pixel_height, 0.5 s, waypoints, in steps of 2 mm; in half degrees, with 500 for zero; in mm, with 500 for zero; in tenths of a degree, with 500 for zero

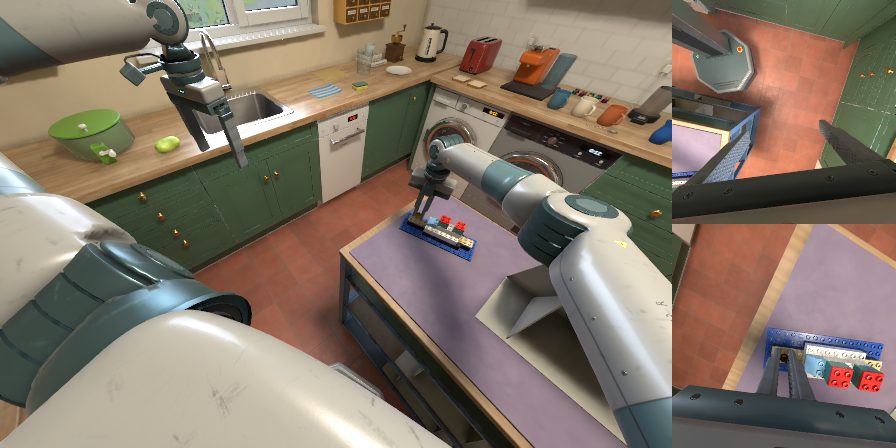R 299 603 538, 0 100 0, 84 0 -55, 14. L -288 328 495, 0 100 0, -86 0 51, 128. Base. Camera 1532, 0 78 63, 100 0 0

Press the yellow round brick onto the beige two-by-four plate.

R418212464500500500486 L221153602 B500500500
